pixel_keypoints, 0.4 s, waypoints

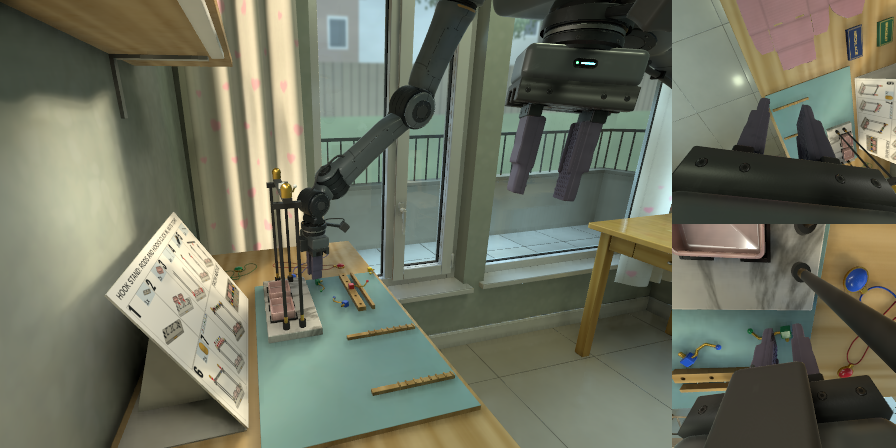R -61 138 973, -1 93 36, -45 -32 83, 21. L 207 -40 343, -13 96 24, -96 -18 21, 34. Base. Camera 472, -2 -95 -30

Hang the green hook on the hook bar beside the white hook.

R477523509 L738248501 B500500500
